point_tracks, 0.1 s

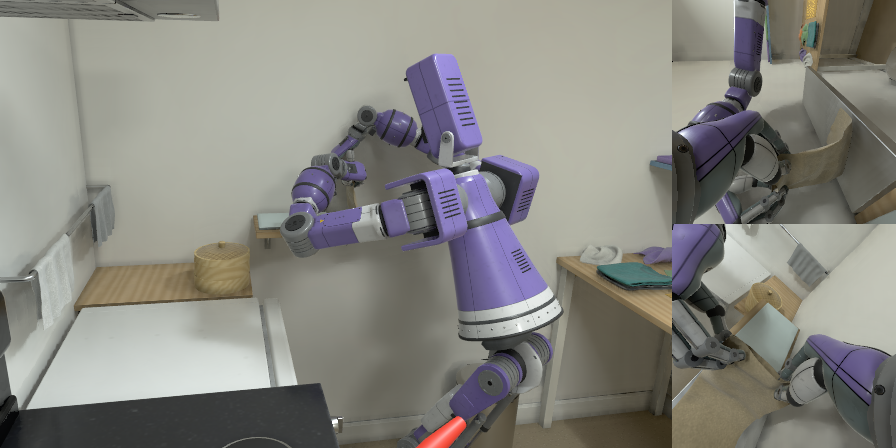R 33 -170 1940, 14 90 41, -98 19 -8, 0, tips 15 39 125, 24 50 126, 4 50 126, -13 47 122. L 52 -134 1852, -11 26 96, -96 22 -17, 0, tips 15 -45 121, 21 -57 125, 4 -55 124, -13 -53 122. Base. Camera 724, 2 -96 -29
0: (339.7, 141.7, 1.891)
1: (347.2, 174.0, 1.941)
2: (341.6, 175.0, 1.939)
3: (0.015, 0.039, 0.125)
4: (0.024, 0.050, 0.126)
5: (0.004, 0.050, 0.126)
6: (-0.013, 0.047, 0.122)
10: (355.8, 170.4, 1.737)
11: (347.7, 183.5, 1.850)
12: (353.5, 182.3, 1.854)
13: (0.015, -0.045, 0.121)
14: (0.021, -0.057, 0.125)
15: (0.004, -0.055, 0.124)
16: (-0.013, -0.053, 0.122)
base: (0.000, 0.000, 0.000)

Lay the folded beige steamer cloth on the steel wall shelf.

0: (335.0, 146.1, 1.892)
1: (342.9, 178.1, 1.943)
2: (337.3, 179.2, 1.941)
3: (0.017, 0.058, 0.118)
4: (0.020, 0.036, 0.121)
5: (0.005, 0.043, 0.123)
6: (-0.013, 0.048, 0.122)
10: (350.8, 175.1, 1.738)
11: (343.3, 187.9, 1.851)
12: (349.0, 186.6, 1.855)
13: (0.016, -0.052, 0.119)
14: (0.020, -0.048, 0.122)
15: (0.004, -0.054, 0.123)
